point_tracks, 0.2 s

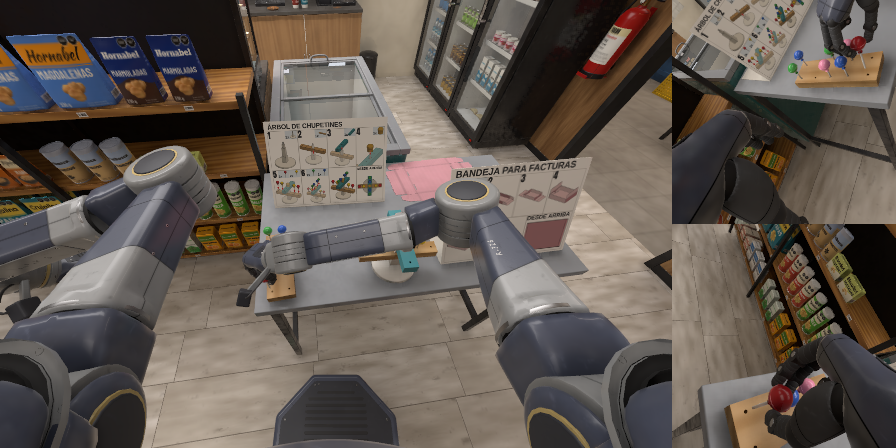R -181 136 626, -1 61 79, -83 -45 34, 21, tips 15 28 124, 24 64 125, 7 63 125, -10 40 63, -21 39 57. L -437 126 531, 0 62 79, -55 66 -52, 96, tips 15 12 123, 21 -106 124, 4 -106 125, -13 -107 122, -28 -104 102. Base. Head 0 52. Camera 1518, 0 -61 -79
0: (251.9, 251.7, 0.531)
1: (270.1, 280.2, 0.619)
2: (258.4, 271.8, 0.633)
3: (0.015, 0.028, 0.124)
4: (0.024, 0.064, 0.125)
5: (0.007, 0.063, 0.125)
6: (-0.010, 0.040, 0.063)
7: (-0.021, 0.039, 0.057)
10: (90.5, 252.0, 0.437)
11: (106.3, 302.9, 0.501)
12: (158.5, 261.3, 0.561)
13: (0.015, 0.012, 0.123)
14: (0.021, -0.106, 0.124)
15: (0.004, -0.106, 0.125)
16: (-0.013, -0.107, 0.122)
17: (-0.028, -0.104, 0.102)
base: (0.000, 0.000, 0.000)
head: (0.001, 0.908)

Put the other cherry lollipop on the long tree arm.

0: (247.9, 243.7, 0.504)
1: (265.4, 273.1, 0.595)
2: (257.6, 267.5, 0.603)
3: (0.015, 0.030, 0.124)
4: (0.024, 0.063, 0.125)
5: (0.006, 0.061, 0.125)
10: (90.3, 251.9, 0.437)
11: (106.2, 302.9, 0.501)
12: (158.4, 261.2, 0.561)
